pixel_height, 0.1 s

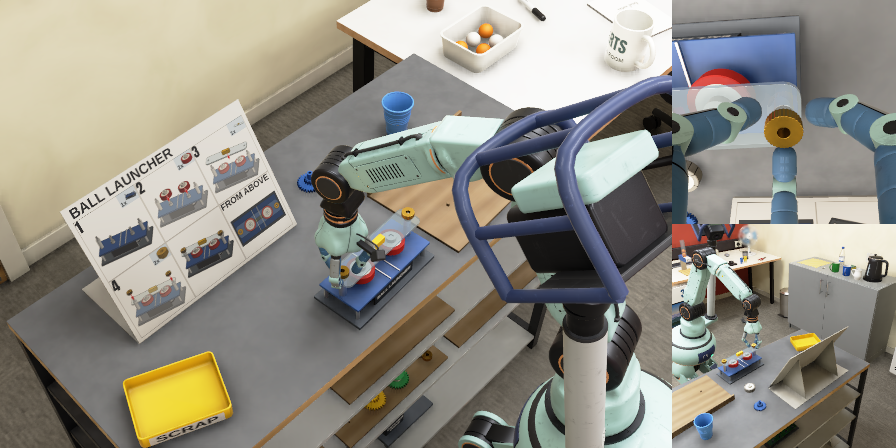R -11 1247 999, 1 100 -1, -96 0 -26, 34, tips 0 -26 147, 22 12 146, -22 13 147. Base. Camera 1367, -1 75 67, 100 2 0

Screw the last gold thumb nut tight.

R341270120500440501501t500501499i500500500m500500500 B500500500
